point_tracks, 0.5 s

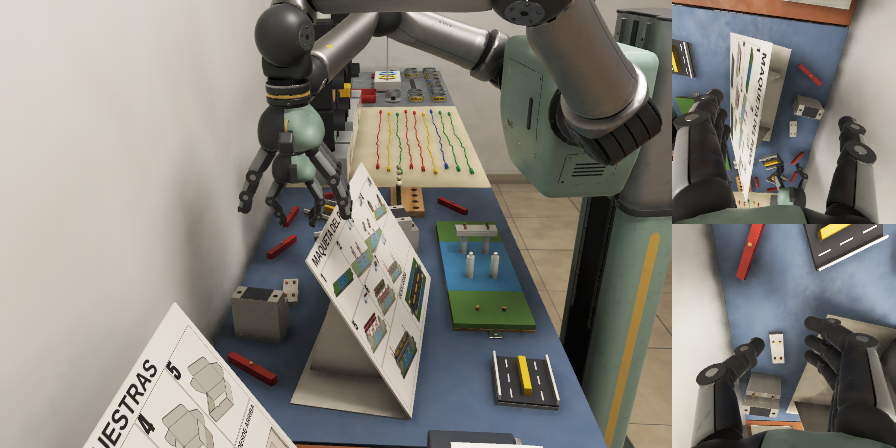R -84 -17 1208, 4 90 43, 100 -6 5, 46, tips 0 -32 145, 23 31 147, 0 32 146, -23 31 147. L -59 -31 816, 3 90 43, -100 0 7, 126, tips 0 76 145, 23 -74 147, 0 -74 147, -23 -74 147. Base. Camera 636, -3 -90 -43
0: (292.4, 162.5, 1.157)
1: (281.0, 216.1, 1.207)
2: (311.6, 214.1, 1.210)
3: (0.000, -0.032, 0.145)
4: (0.023, 0.031, 0.147)
5: (0.000, 0.032, 0.146)
6: (-0.023, 0.031, 0.147)
10: (289.3, 121.3, 0.764)
11: (245.3, 202.1, 0.821)
12: (344.5, 201.8, 0.811)
13: (0.000, 0.076, 0.145)
14: (0.023, -0.074, 0.147)
15: (0.000, -0.074, 0.147)
16: (-0.023, -0.074, 0.147)
base: (0.000, 0.000, 0.000)

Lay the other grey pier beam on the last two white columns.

0: (287.0, 192.8, 1.128)
1: (275.3, 246.3, 1.178)
2: (306.6, 244.7, 1.180)
3: (0.000, -0.033, 0.145)
5: (0.000, 0.031, 0.146)
10: (289.4, 121.3, 0.764)
11: (245.4, 202.0, 0.821)
12: (344.7, 201.7, 0.811)
